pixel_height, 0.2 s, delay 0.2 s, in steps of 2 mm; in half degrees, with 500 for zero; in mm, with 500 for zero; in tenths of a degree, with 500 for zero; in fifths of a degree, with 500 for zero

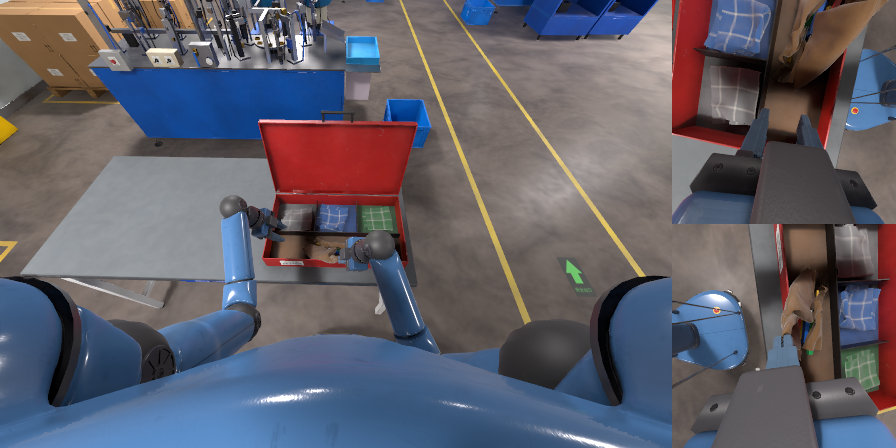R 24 697 295, -36 91 22, -4 -24 97, 2. L -207 736 419, 43 90 13, -2 15 -99, 42. Base. Head 0 58. Camera 1671, 0 85 53, 100 0 0

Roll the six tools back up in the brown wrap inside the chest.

R343267480492498509498 L280232467500500500500 B500500500
